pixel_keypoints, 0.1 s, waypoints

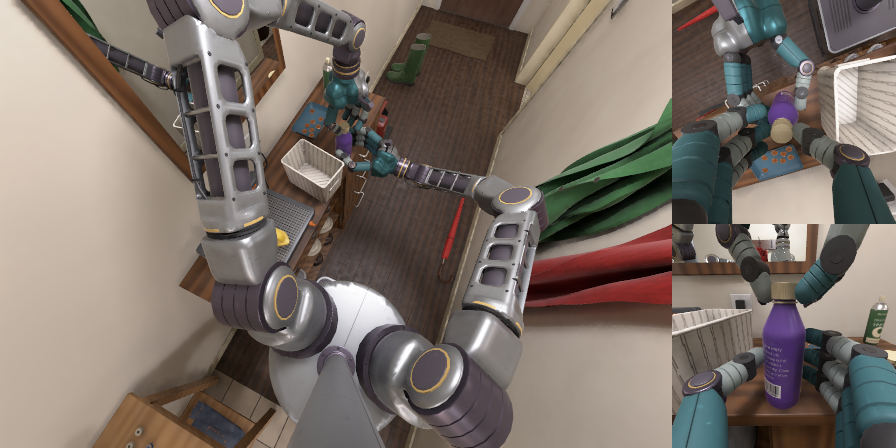R 41 -331 1149, -90 -40 16, 43 -83 36, 60, tips 0 -46 232, 37 43 234, 0 42 234, -37 41 234. L 30 -380 1045, 0 38 92, -73 63 -26, 32, tips 0 28 233, 37 -41 234, 0 -33 236, -37 -42 234. Camera 1020, 0 -39 -92

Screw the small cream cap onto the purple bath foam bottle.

R535398500505392502511375497t500522494i500487497m500490498r500491498 L508315500504355502511348498t500484496i500500500m500512498r500500500
